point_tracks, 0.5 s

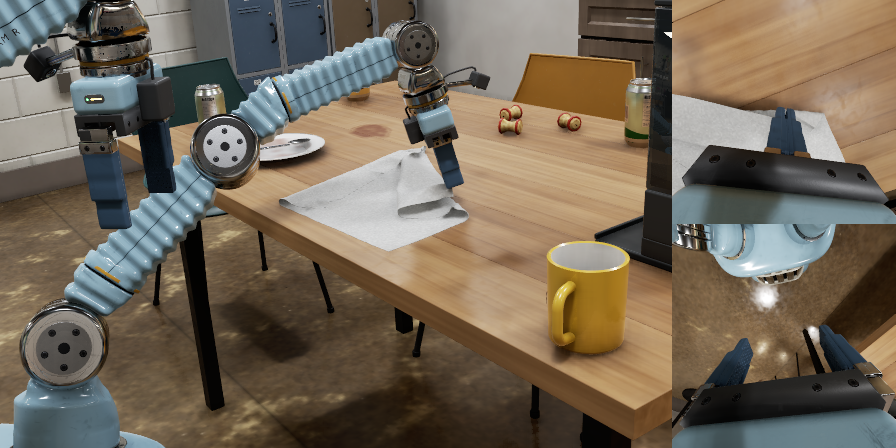R -193 -26 783, 8 93 35, 21 -36 91, 94. L 186 -73 1274, 34 88 34, 3 35 -94, 2. Camera 439, -8 -93 -35
0: (116.3, 73.7, 0.741)
1: (110.7, 216.6, 0.731)
2: (161.9, 178.5, 0.835)
10: (429.2, 107.0, 1.234)
11: (452.9, 178.9, 1.264)
12: (450.6, 175.0, 1.284)

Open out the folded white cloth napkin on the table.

0: (116.0, 73.7, 0.741)
1: (110.6, 216.7, 0.731)
2: (161.8, 178.4, 0.835)
10: (432.7, 90.1, 1.233)
11: (475.6, 151.6, 1.264)
12: (472.6, 147.5, 1.284)
